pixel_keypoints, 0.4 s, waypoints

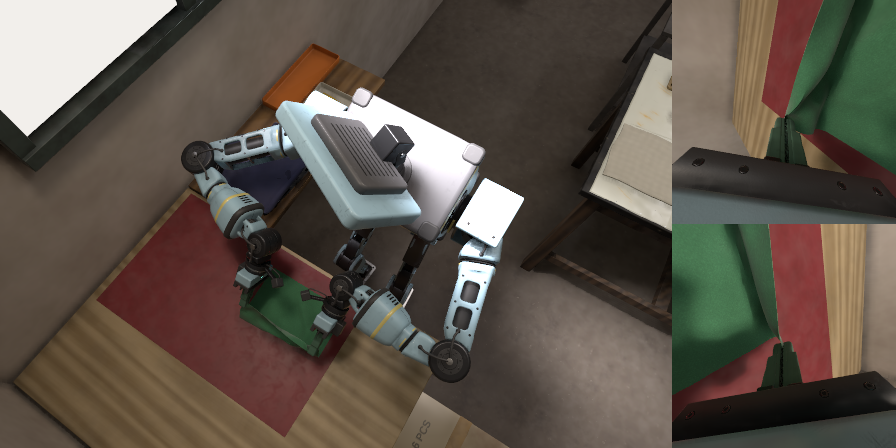R -261 222 1327, -34 83 44, -41 30 -86, 2. L -61 339 1253, -42 87 25, 32 -12 94, 2. Base. Camera 1364, 0 -44 -90

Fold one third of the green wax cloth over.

R419566504408615497406618503 L496633522475690496474692502 B500500500
